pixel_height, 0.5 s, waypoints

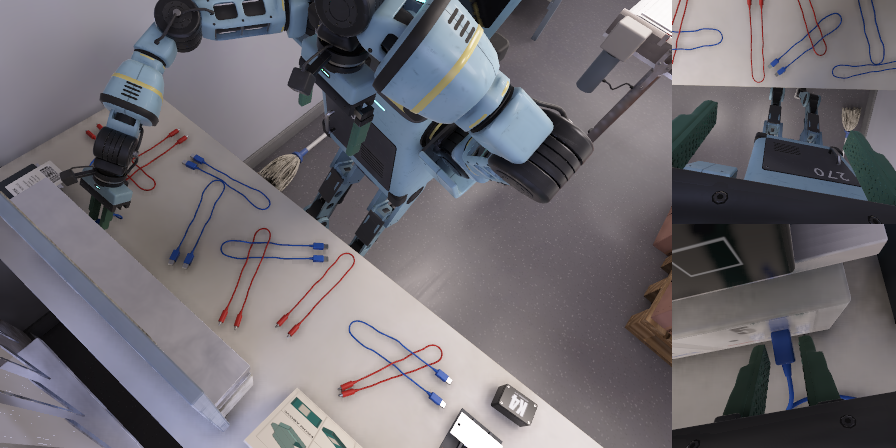R -429 948 507, -32 85 -42, -79 1 61, 27. L 63 489 464, 0 100 0, -63 0 77, 110. Base. Camera 1008, 13 86 50, 99 -15 0

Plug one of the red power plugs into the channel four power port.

R101199091501511499501 L328121520 B500500500
